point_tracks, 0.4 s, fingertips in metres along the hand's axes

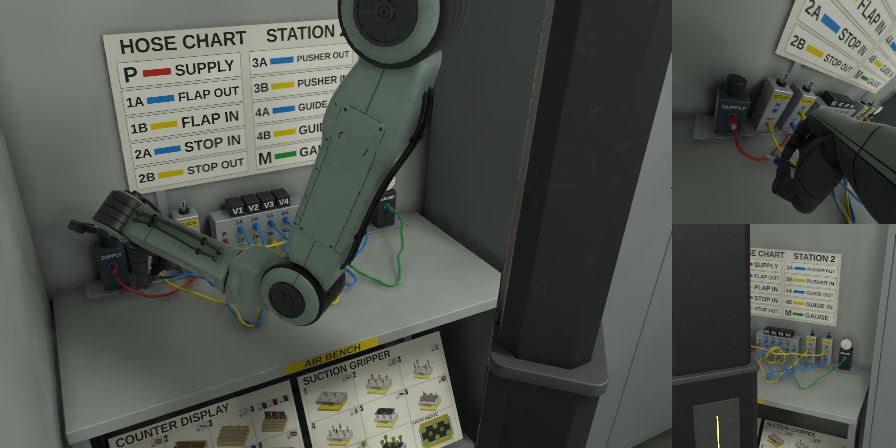R -372 115 1185, -14 84 53, 26 -49 83, 0, tips 23 44 129, 25 68 131, 8 54 76, -13 52 68. Base. Camera 733, 0 -89 -46
0: (150.8, 230.3, 1.122)
1: (149.9, 282.0, 1.177)
2: (155.0, 276.4, 1.194)
3 thumb: (0.023, 0.044, 0.129)
4 index: (0.025, 0.068, 0.131)
5 middle: (0.008, 0.054, 0.076)
6 ring: (-0.013, 0.052, 0.068)
base: (0.000, 0.000, 0.000)

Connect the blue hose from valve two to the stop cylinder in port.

0: (156.3, 224.0, 1.127)
1: (153.2, 271.3, 1.193)
2: (161.9, 267.6, 1.205)
3 thumb: (0.026, 0.067, 0.114)
4 index: (0.030, 0.046, 0.116)
5 middle: (0.008, 0.053, 0.077)
6 ring: (-0.013, 0.051, 0.069)
